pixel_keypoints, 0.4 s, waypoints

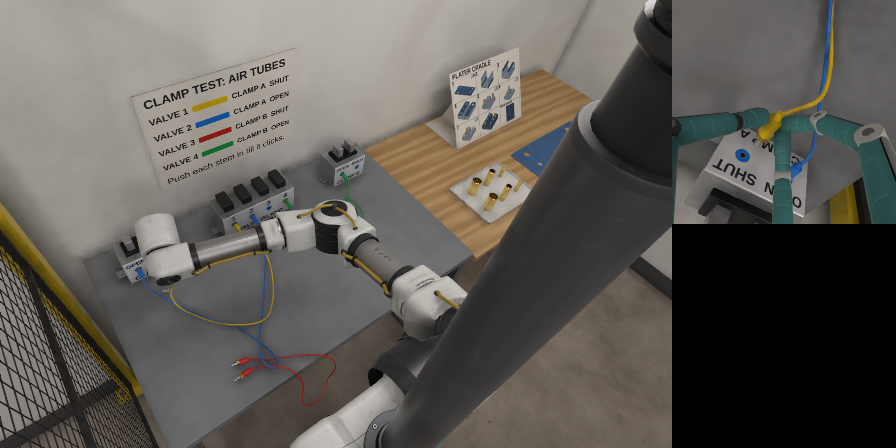R -438 142 1140, -25 41 88, -78 45 -44, 6, tips 0 -20 198, 3 1 199, -5 1 200. Base. Camera 1955, 8 -62 -78

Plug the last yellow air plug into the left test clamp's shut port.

R324546535335564534322574530t500514496i481489490m523488489
